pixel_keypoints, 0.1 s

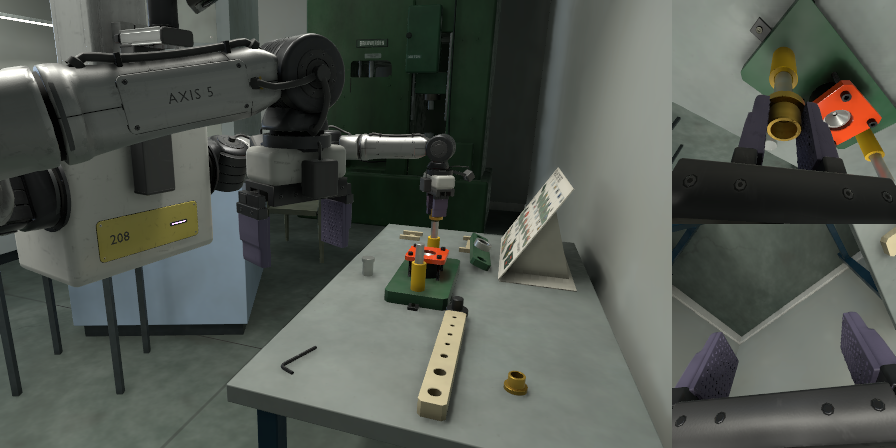R -41 20 506, -1 97 26, 75 -16 64, 94. L 279 -36 1293, -2 97 26, 21 26 -94, 27. Base. Camera 1288, 1 -97 -26

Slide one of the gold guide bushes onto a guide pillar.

R460358500 L602417501599482511597479491
